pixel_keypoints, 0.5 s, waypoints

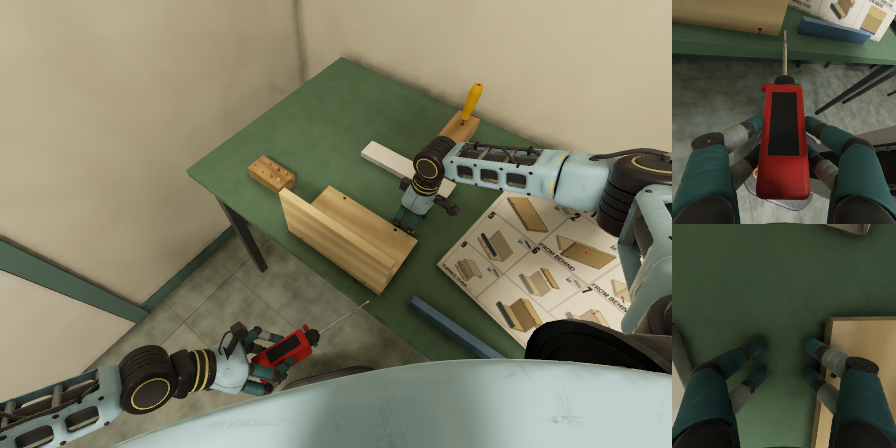R 194 -13 766, 0 51 86, -62 67 -41, 41, tips 19 -28 131, 19 28 131, -19 28 131, -19 -28 131. L -109 255 569, 72 18 68, 52 51 -68, 34, tips 17 25 130, 19 -25 130, -19 -25 131, -19 25 131. Base. Head -12 59. Camera 667, 0 -51 -86

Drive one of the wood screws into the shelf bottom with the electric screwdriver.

R585448500581478502566505498t500500500i500500500m500500499r500500499 L396760530461732535450716519t501466485i501551461m501551461r501450465 B500500500
